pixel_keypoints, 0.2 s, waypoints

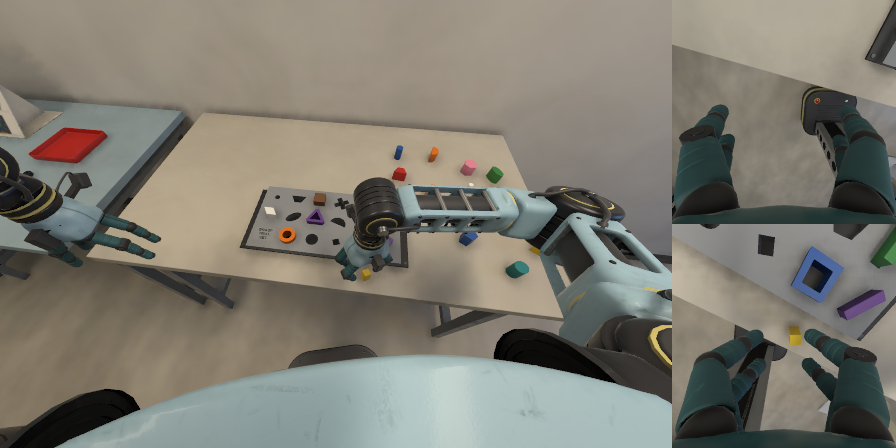R 59 95 517, -1 54 84, 93 -31 21, 42, tips 18 -29 131, 19 29 131, -19 29 131, -19 -29 131. L -436 50 442, 0 55 83, 99 -11 7, 112, tips 19 66 131, 19 -66 131, -19 -66 131, -19 66 131. Base. Camera 561, 0 -55 -83

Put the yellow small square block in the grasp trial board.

R544540506522583503548567504t500500500i500500500m500500500r500500500 L216483501315531501244542500 B500500500
